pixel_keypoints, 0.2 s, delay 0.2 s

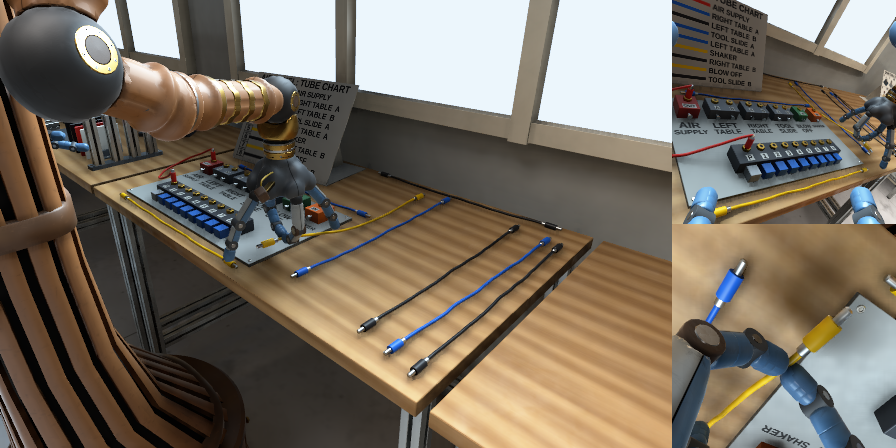R -105 31 971, 1 90 44, -55 -37 75, 0, tips 0 -9 164, 121 0 174, 0 10 164, -121 0 174. L -663 -279 1167, 98 -10 16, 4 -71 -70, 195, tips 0 110 179, 110 0 179, 0 -109 179, -109 0 179. Camera 505, 0 -90 -44

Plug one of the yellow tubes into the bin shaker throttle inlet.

R445431493451516494446510494t500505496i500500500m501492495r500500499 L179335500216269500247384500t500501500i500500500m500500500r499500500
